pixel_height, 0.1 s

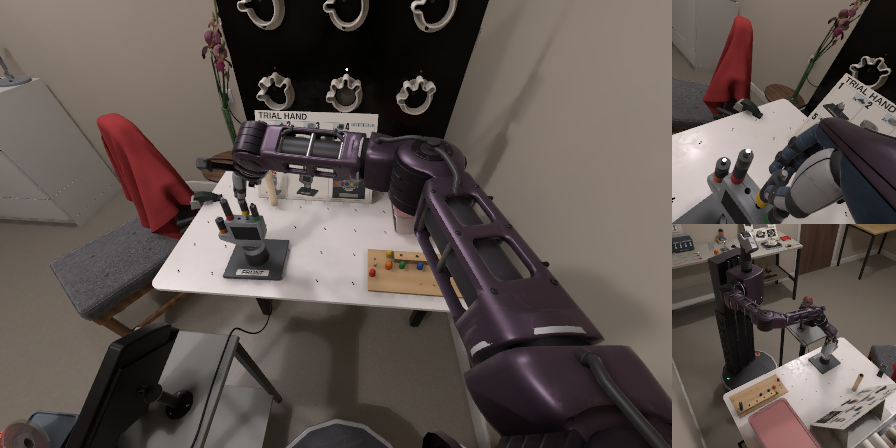R -218 369 446, -28 96 -8, -30 -1 95, 10, tips 13 26 104, 20 48 105, 5 49 105, -8 35 47, -18 35 43. Base. Head -14 46. Camera 613, 0 72 70, 100 0 0

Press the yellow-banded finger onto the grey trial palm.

R240197239500500500490t501515495i498492497m500492497r500499500l500500500 B500500500
